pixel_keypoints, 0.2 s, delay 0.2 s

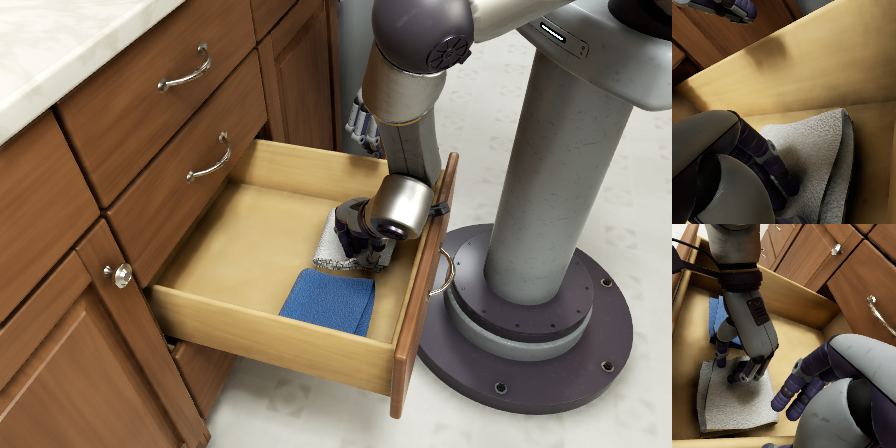R 88 -145 950, 4 72 70, -75 48 -45, 30, tips 16 28 137, 25 74 138, 6 75 137, -14 76 134. L 52 45 954, 1 68 74, 45 65 -61, 16, tips 18 -31 136, 24 -65 137, 6 -61 138, -12 -56 134. Camera 1097, -4 -71 -70

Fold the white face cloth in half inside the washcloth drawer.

R550302497558383495539398499t500500500i500500500m500500500r500500500 L526453496527528502522517492t503467488i499517494m500510495r500499500
